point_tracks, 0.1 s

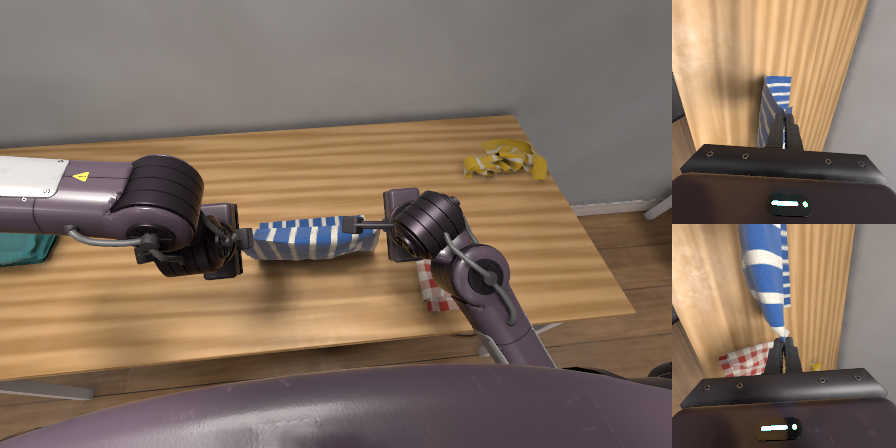R 99 1 588, -6 0 100, -9 -100 -1, 4. L -181 25 573, -6 0 100, -9 -100 -1, 3. Base. Head -6 57. Camera 1593, 0 -54 -84
0: (405.8, 223.8, 0.469)
1: (388.0, 229.8, 0.588)
2: (387.0, 217.3, 0.588)
10: (215.1, 240.4, 0.453)
11: (236.0, 230.5, 0.573)
12: (237.1, 242.9, 0.573)
base: (0.000, 0.000, 0.000)
head: (-0.099, 0.999)

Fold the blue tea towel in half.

0: (404.3, 224.7, 0.473)
1: (387.3, 232.3, 0.592)
2: (386.1, 218.5, 0.593)
10: (215.6, 241.6, 0.457)
11: (236.2, 231.7, 0.577)
12: (237.4, 245.5, 0.577)
